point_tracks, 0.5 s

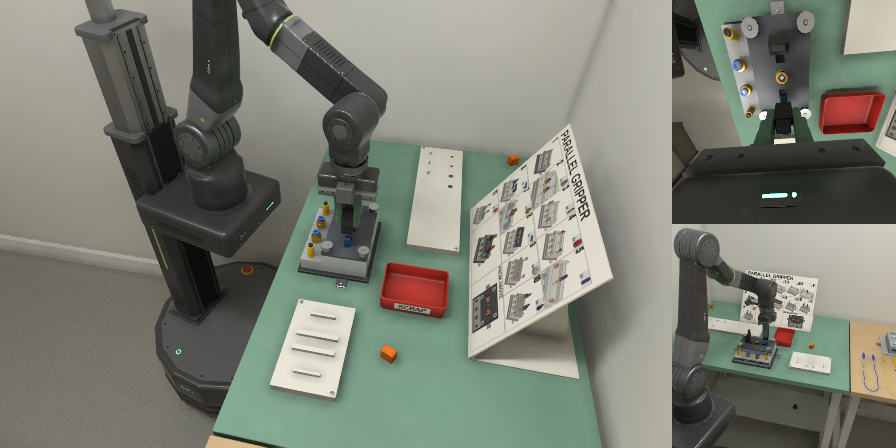R 24 -10 958, 0 73 68, 98 14 -15, 23. Base. Camera 774, -1 -73 -68
0: (348.0, 170.2, 0.876)
1: (336.6, 216.7, 0.961)
2: (357.6, 219.5, 0.955)
base: (0.000, 0.000, 0.000)

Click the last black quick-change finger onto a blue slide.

0: (347.6, 173.8, 0.880)
1: (341.9, 220.6, 0.963)
2: (351.6, 221.9, 0.960)
